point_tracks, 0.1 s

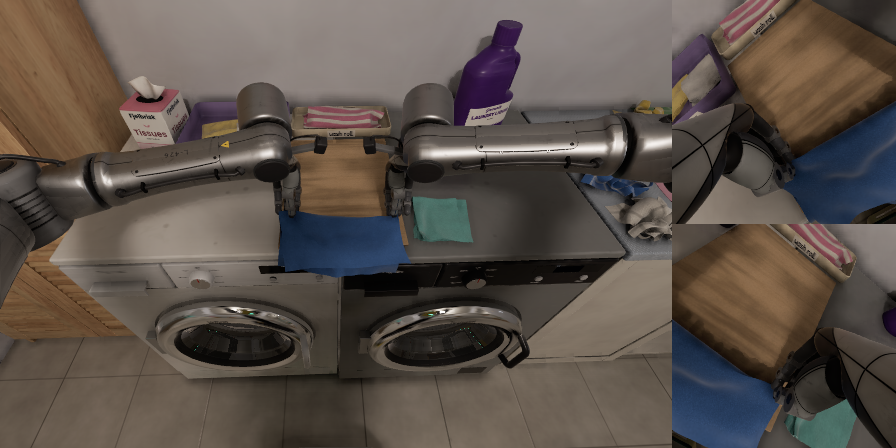R 123 -27 680, 0 89 45, 0 -45 89, 0, tips 19 49 131, 25 58 135, 6 59 134, -11 55 132. L -94 -27 678, 0 89 45, 0 45 -89, 0, tips 18 -48 132, 24 -62 135, 7 -61 135, -11 -57 131. Base. Head 0 49. Camera 553, 0 -66 -76
0: (398.5, 153.2, 0.627)
1: (394.5, 212.0, 0.671)
2: (393.0, 208.0, 0.689)
3: (0.019, 0.049, 0.131)
4: (0.025, 0.058, 0.135)
5: (0.006, 0.059, 0.134)
6: (-0.011, 0.055, 0.132)
10: (286.4, 152.9, 0.625)
11: (289.5, 211.9, 0.669)
12: (290.7, 207.9, 0.687)
13: (0.018, -0.048, 0.132)
14: (0.024, -0.062, 0.135)
15: (0.007, -0.061, 0.135)
16: (-0.011, -0.057, 0.131)
base: (0.000, 0.000, 0.000)
head: (0.000, 0.851)

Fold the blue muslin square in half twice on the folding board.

0: (397.8, 147.8, 0.639)
1: (393.5, 205.9, 0.684)
2: (392.0, 202.2, 0.702)
3: (0.019, 0.060, 0.127)
4: (0.023, 0.050, 0.131)
5: (0.006, 0.055, 0.132)
10: (287.3, 147.6, 0.638)
11: (290.3, 205.7, 0.683)
12: (291.4, 202.0, 0.701)
13: (0.019, -0.059, 0.127)
14: (0.023, -0.053, 0.132)
15: (0.006, -0.056, 0.133)
